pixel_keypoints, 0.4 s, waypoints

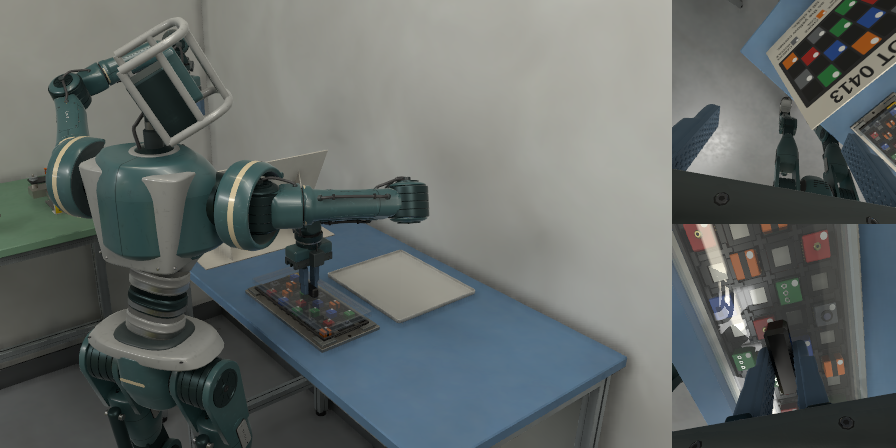R -67 159 1760, 0 92 39, 80 -23 55, 18. L -424 -288 1933, 0 92 40, 92 16 -36, 110. Base. Camera 910, 0 -92 -40

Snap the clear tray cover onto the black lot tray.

R472529500469596503476593498 L343278500 B500500500
